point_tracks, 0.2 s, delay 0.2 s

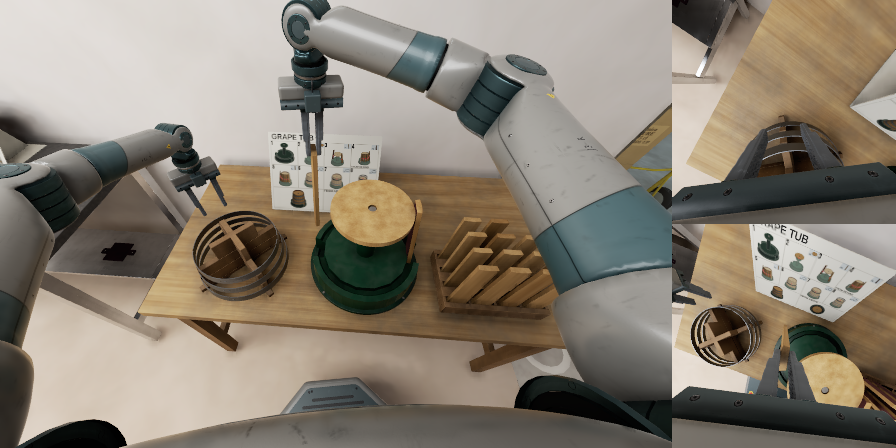R -57 -188 634, -4 59 81, 99 -11 12, 14. L -419 -59 861, 3 65 76, 79 -48 38, 60. Base. Head -5 52. Camera 786, 0 -62 -79
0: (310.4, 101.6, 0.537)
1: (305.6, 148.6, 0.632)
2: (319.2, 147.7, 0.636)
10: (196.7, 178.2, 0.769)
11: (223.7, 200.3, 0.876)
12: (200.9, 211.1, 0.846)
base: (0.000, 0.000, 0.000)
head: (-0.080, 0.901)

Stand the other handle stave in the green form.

0: (307.2, 125.0, 0.495)
1: (304.6, 171.8, 0.590)
2: (313.3, 172.5, 0.590)
10: (196.7, 178.2, 0.769)
11: (223.8, 200.3, 0.876)
12: (201.0, 211.1, 0.846)
